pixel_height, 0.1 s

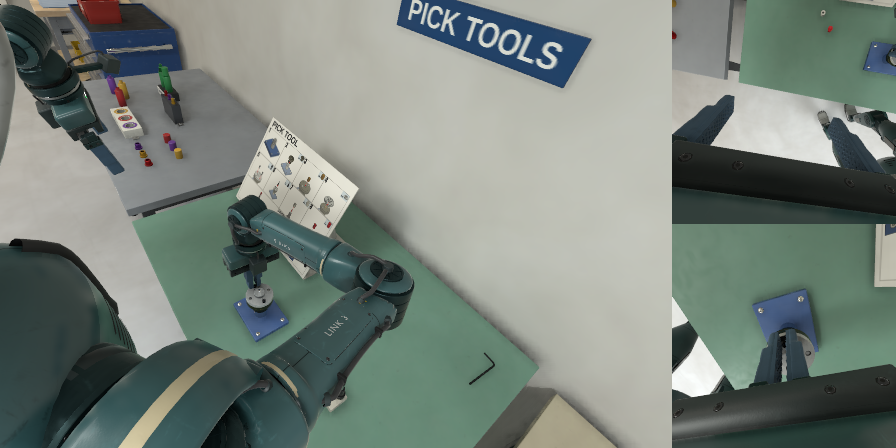R -121 644 475, 0 100 -1, 82 1 57, 7. L -396 368 559, 9 95 28, 57 19 -80, 110. Base. Camera 747, 8 68 73, 99 -11 0

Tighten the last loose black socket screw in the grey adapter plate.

R254280103500557500493 L106146379 B500500500
